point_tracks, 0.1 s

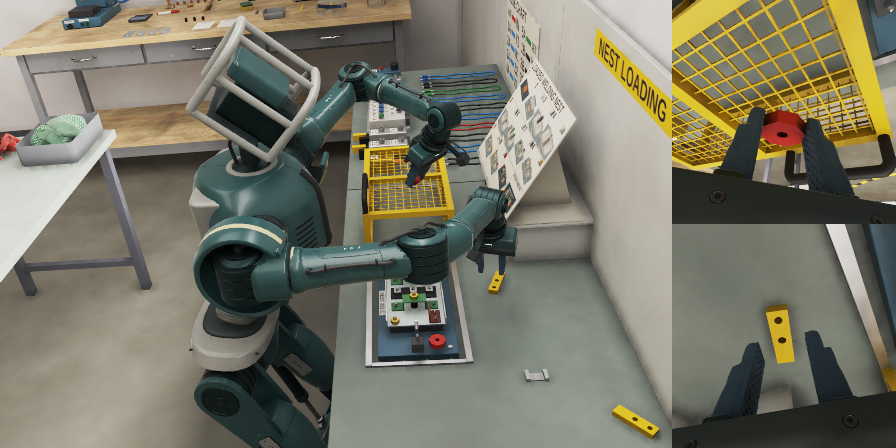R 356 100 1501, 19 69 70, -93 -10 35, 35. L 199 -115 1645, -22 61 76, -70 44 -56, 32. Base. Camera 986, -11 -84 -52
0: (489.1, 231.0, 1.417)
1: (502.8, 268.2, 1.491)
2: (478.3, 265.3, 1.511)
10: (430.3, 143.6, 1.554)
11: (407.7, 181.5, 1.631)
12: (421.0, 173.2, 1.660)
base: (0.000, 0.000, 0.000)

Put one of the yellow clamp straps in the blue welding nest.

0: (491.9, 233.8, 1.433)
1: (506.0, 270.5, 1.506)
2: (482.0, 266.4, 1.528)
10: (430.3, 143.6, 1.554)
11: (411.8, 178.9, 1.640)
12: (416.9, 175.7, 1.651)
